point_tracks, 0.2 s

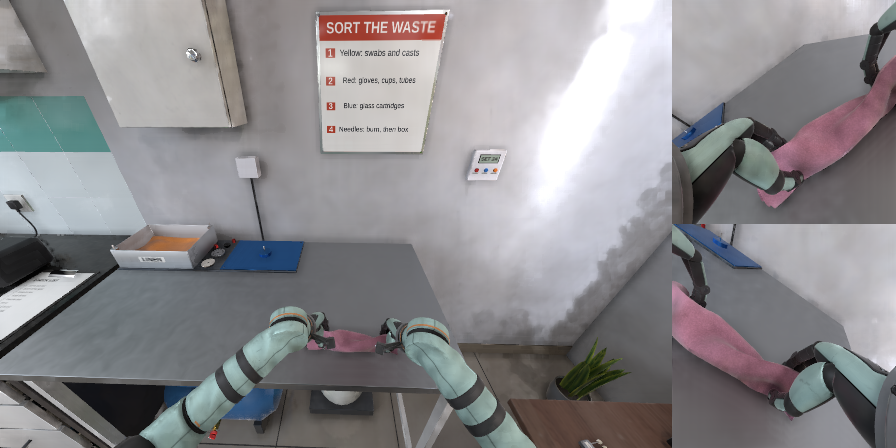R 130 322 600, -23 83 50, 9 -50 86, 17, tips 14 28 102, 18 56 104, 3 59 104. L -32 314 616, 24 85 46, -10 49 -86, 24, tips 13 -21 104, 18 -56 105, 4 -58 105. Base. Head 1 27. Camera 599, 0 -87 -50
0: (400.6, 315.2, 0.540)
1: (384.1, 350.0, 0.584)
2: (382.8, 336.8, 0.616)
3: (0.014, 0.028, 0.102)
4: (0.018, 0.056, 0.104)
5: (0.003, 0.059, 0.104)
10: (310.6, 307.6, 0.560)
11: (322.0, 345.0, 0.597)
12: (324.3, 330.1, 0.635)
13: (0.013, -0.021, 0.104)
14: (0.018, -0.056, 0.105)
15: (0.004, -0.058, 0.105)
base: (0.000, 0.000, 0.000)
head: (0.025, 0.473)

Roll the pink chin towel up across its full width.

0: (400.5, 315.4, 0.540)
1: (383.8, 347.1, 0.592)
2: (383.1, 339.9, 0.609)
3: (0.014, 0.033, 0.101)
4: (0.018, 0.051, 0.103)
5: (0.003, 0.055, 0.104)
10: (310.6, 307.6, 0.561)
11: (322.1, 344.9, 0.597)
12: (324.3, 330.2, 0.635)
13: (0.013, -0.022, 0.104)
14: (0.018, -0.057, 0.105)
head: (0.027, 0.474)
